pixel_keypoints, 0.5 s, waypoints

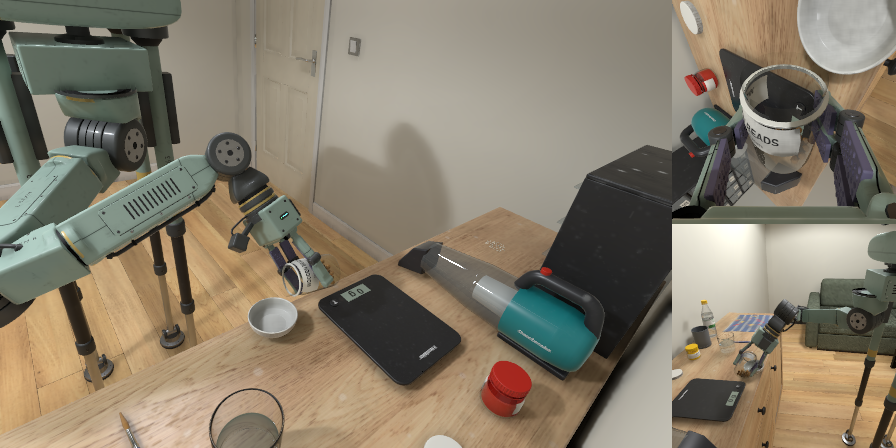R -42 94 626, 54 82 19, -60 22 77, 57. Camera 482, 11 -86 -50

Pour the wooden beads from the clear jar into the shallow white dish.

R418525495478591510465591499
